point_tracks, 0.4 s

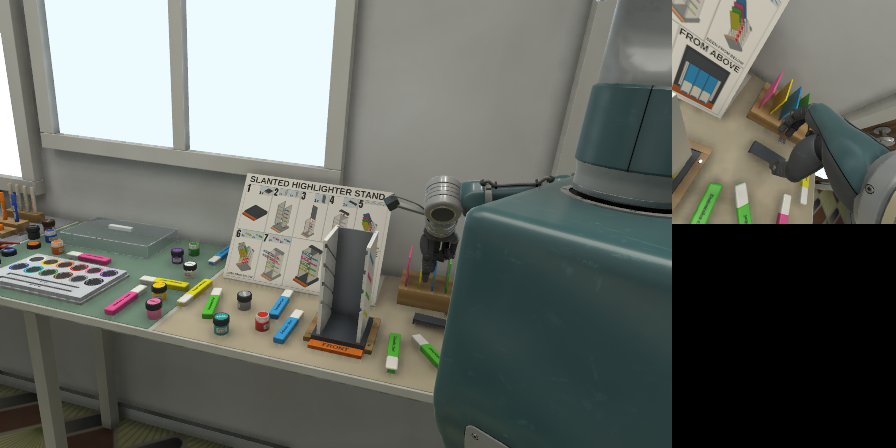R 207 106 993, -8 94 32, 31 -28 91, 46, tips 15 16 124, 24 77 125, 6 77 125, -10 40 66, -21 39 60. Base. Camera 542, 8 -95 -32
0: (434.2, 219.8, 0.955)
1: (424.3, 275.5, 0.963)
2: (427.8, 264.6, 1.023)
3: (0.015, 0.016, 0.124)
4: (0.024, 0.077, 0.125)
5: (0.006, 0.077, 0.125)
6: (-0.010, 0.040, 0.066)
7: (-0.021, 0.039, 0.060)
base: (0.000, 0.000, 0.000)

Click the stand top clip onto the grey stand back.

0: (447.5, 253.0, 0.984)
1: (437.0, 306.5, 0.993)
2: (440.7, 294.3, 1.052)
4: (0.024, 0.078, 0.125)
6: (-0.010, 0.040, 0.067)
7: (-0.022, 0.039, 0.059)
